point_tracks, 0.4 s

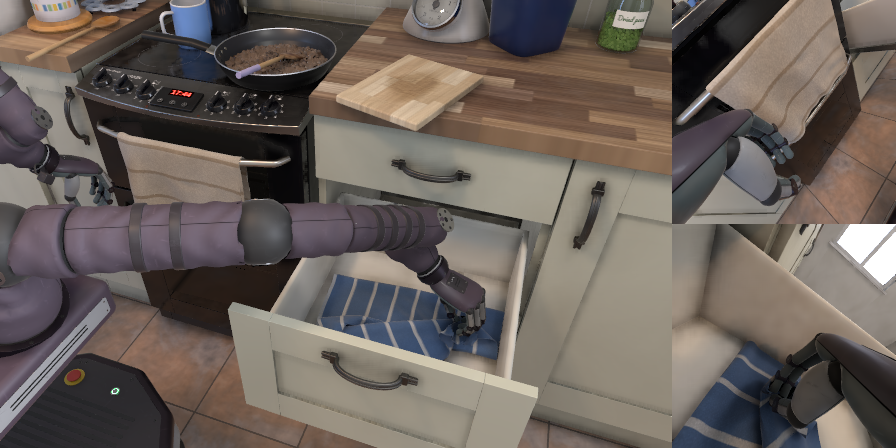R 269 207 1138, 15 77 62, 90 16 -41, 0, tips 16 29 139, 22 42 140, 5 41 140, -12 42 136, -27 44 121. L -547 -34 1216, 0 77 64, -66 48 -58, 25, tips 15 -22 140, 21 -61 141, 4 -62 141, -13 -62 136, -27 -65 120. Camera 1391, 0 -77 -64
0: (462.2, 280.8, 1.063)
1: (457.6, 319.6, 1.142)
2: (467.0, 321.8, 1.133)
3: (0.016, 0.029, 0.139)
4: (0.022, 0.042, 0.140)
5: (0.005, 0.041, 0.140)
6: (-0.012, 0.042, 0.136)
7: (-0.027, 0.044, 0.121)
10: (76.8, 163.5, 1.139)
11: (84.0, 212.8, 1.203)
12: (102.3, 203.6, 1.228)
13: (0.015, -0.022, 0.140)
14: (0.021, -0.061, 0.141)
15: (0.004, -0.062, 0.141)
16: (-0.013, -0.062, 0.136)
17: (-0.027, -0.065, 0.120)

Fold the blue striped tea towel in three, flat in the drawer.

0: (462.0, 281.5, 1.066)
1: (457.5, 320.1, 1.145)
2: (466.9, 322.2, 1.137)
3: (0.019, 0.059, 0.127)
4: (0.017, 0.025, 0.131)
5: (0.005, 0.033, 0.135)
6: (-0.013, 0.042, 0.136)
10: (76.8, 163.5, 1.139)
11: (83.9, 212.8, 1.202)
12: (102.3, 203.6, 1.228)
14: (0.021, -0.062, 0.141)
17: (-0.027, -0.065, 0.121)
